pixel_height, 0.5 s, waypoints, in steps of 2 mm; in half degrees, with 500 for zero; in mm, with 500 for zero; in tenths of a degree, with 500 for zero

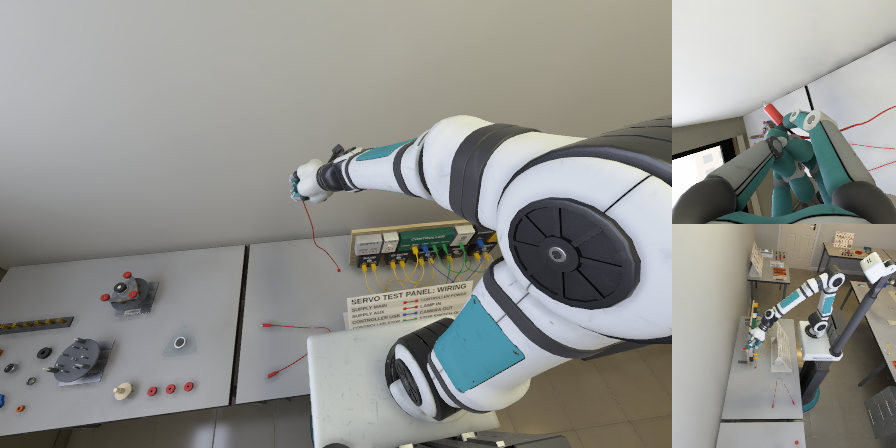R -105 521 514, -56 67 48, 3 60 -80, 16, tips 0 32 87, 11 -3 145, -8 -8 125, -5 -1 140, 18 4 102. Base. Camera 1875, 0 80 60, 100 0 0

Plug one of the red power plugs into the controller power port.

R293187673500502498511t500496513i482506487m495490484r517492486l501503491 B500500500
